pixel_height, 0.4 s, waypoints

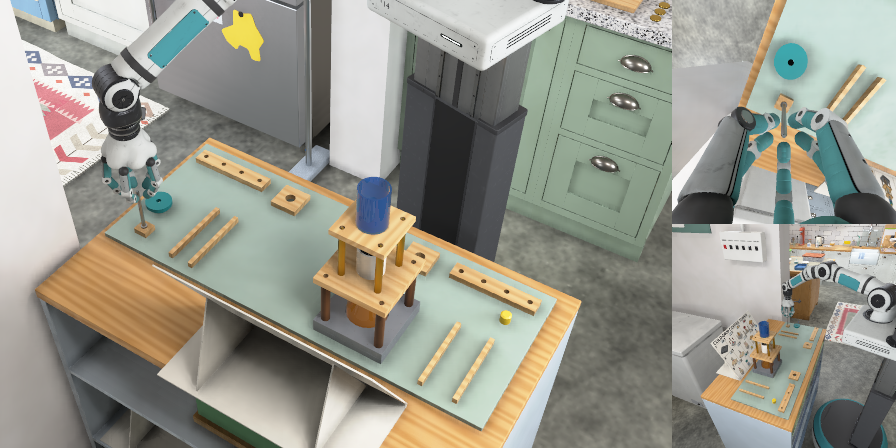R -384 1200 1282, 0 100 0, 51 0 -86, 28, tips 0 -22 147, 21 -7 147, 13 18 147, -13 18 147, -21 -7 146. Base. Camera 1333, 1 71 70, 100 -2 0

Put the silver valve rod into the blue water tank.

R137193120500500500501t500500500i500500500m500500500r500501501l500500500 B500500500
